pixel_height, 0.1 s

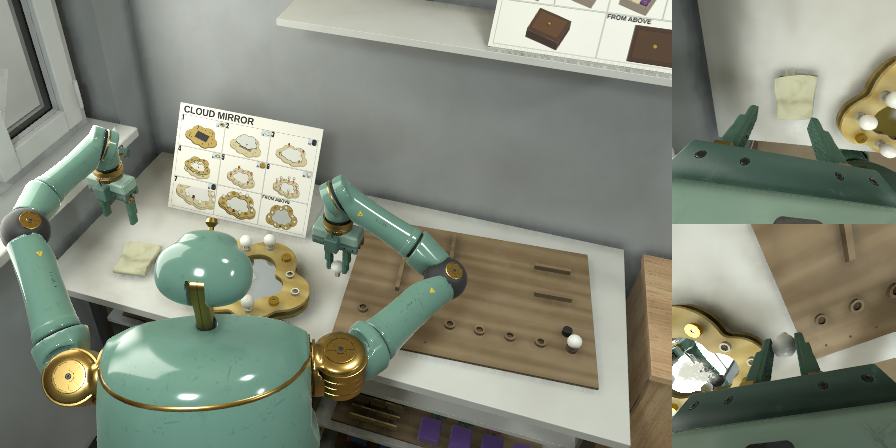R 26 1054 1090, 1 100 -1, 91 -1 -41, 30. L -518 1023 1227, 0 100 0, 92 0 -40, 70. Base. Camera 1163, 1 65 76, 100 -2 0

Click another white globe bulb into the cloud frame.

R316259110501500501494 L119214141500500500500 B500500500
